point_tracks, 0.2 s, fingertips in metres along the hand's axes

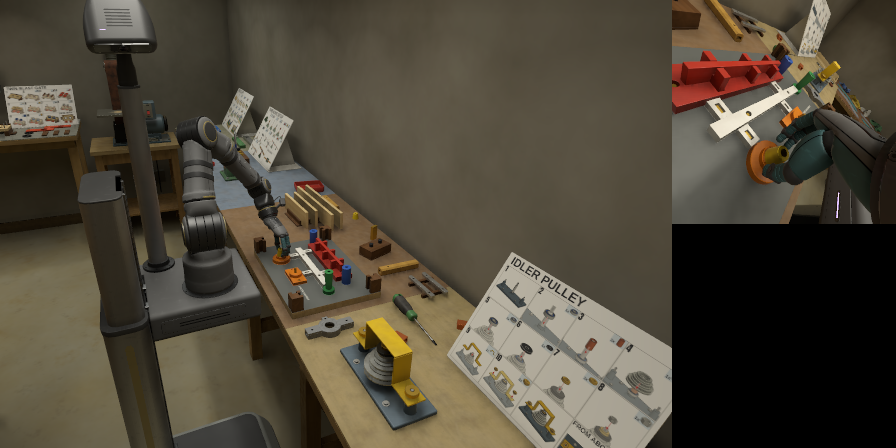R -178 87 1480, 1 90 43, 57 35 -75, 34, tips 13 15 105, 18 62 106, 3 62 106. Base. Camera 765, 2 -91 -42
0: (278.4, 216.2, 1.429)
1: (276.9, 246.1, 1.501)
2: (284.8, 252.6, 1.460)
3 thumb: (0.013, 0.015, 0.105)
4 index: (0.018, 0.062, 0.106)
5 middle: (0.003, 0.062, 0.106)
base: (0.000, 0.000, 0.000)

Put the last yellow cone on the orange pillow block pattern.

0: (278.4, 216.2, 1.429)
1: (276.4, 245.8, 1.503)
2: (285.2, 253.0, 1.458)
3 thumb: (0.013, 0.012, 0.105)
4 index: (0.017, 0.066, 0.106)
5 middle: (0.003, 0.066, 0.106)
